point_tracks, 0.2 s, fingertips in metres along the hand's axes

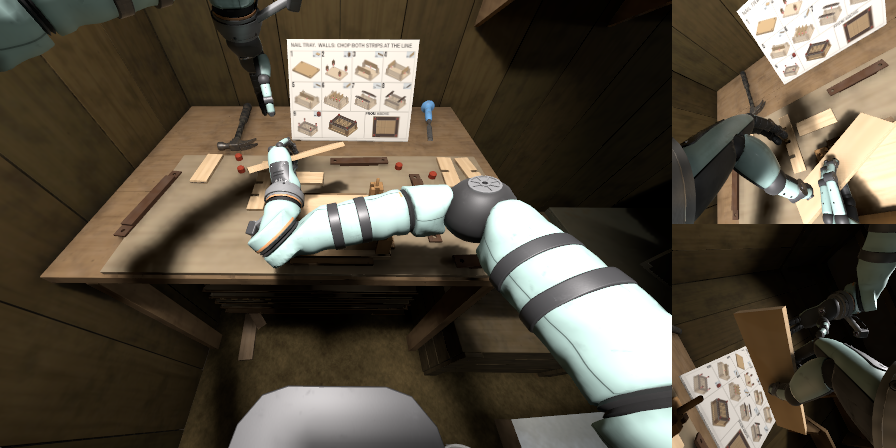R -89 -137 477, 18 -42 89, -23 -90 -37, 4, tips 13 30 104, 20 46 105, 5 47 105. L -125 -215 432, 16 85 51, 32 44 -84, 66, tips 12 0 105, 20 -79 105, 6 -79 105. Base. Head 1 42. Camera 463, 0 -63 -77
0: (265.8, 168.2, 0.370)
1: (293.6, 161.9, 0.481)
2: (290.1, 150.2, 0.472)
3 thumb: (0.013, 0.030, 0.104)
4 index: (0.020, 0.046, 0.105)
5 middle: (0.005, 0.047, 0.105)
10: (245.1, 25.4, 0.371)
11: (270.0, 108.4, 0.396)
12: (266.2, 107.3, 0.468)
13 thumb: (0.012, 0.000, 0.105)
14 index: (0.020, -0.079, 0.105)
15 middle: (0.006, -0.079, 0.105)
base: (0.000, 0.000, 0.000)
head: (0.009, 0.733)

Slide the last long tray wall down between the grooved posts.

0: (266.4, 159.6, 0.372)
1: (297.5, 162.1, 0.485)
2: (294.8, 152.4, 0.480)
3 thumb: (0.015, 0.048, 0.097)
4 index: (0.018, 0.037, 0.101)
5 middle: (0.005, 0.038, 0.101)
10: (233.6, 36.5, 0.369)
11: (254.1, 121.3, 0.398)
12: (258.0, 114.8, 0.470)
14 index: (0.020, -0.078, 0.105)
15 middle: (0.006, -0.078, 0.105)
head: (0.011, 0.733)
